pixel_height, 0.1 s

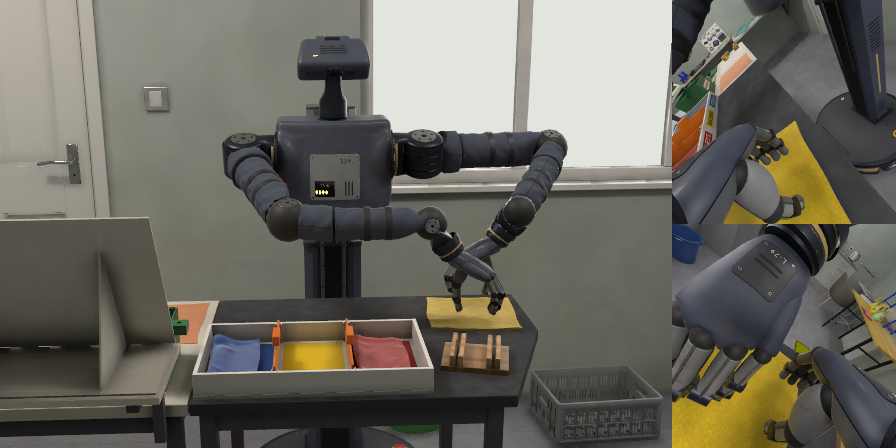R 305 622 1684, 0 100 0, 100 0 -6, 55, tips 15 12 124, 21 82 125, 4 82 126, -13 82 122, -27 85 109. L 312 622 1799, 0 100 0, 100 0 -5, 55, tips 15 -12 124, 21 -82 125, 4 -82 125, -13 -83 121, -28 -85 110. Base. Camera 661, 0 25 97, 100 1 0

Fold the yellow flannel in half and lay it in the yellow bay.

R474307036t500500500i500499500m500499500r500500500l500499500 L469290034t499500500i500500500m500501500r500500500l500500500 B500500500
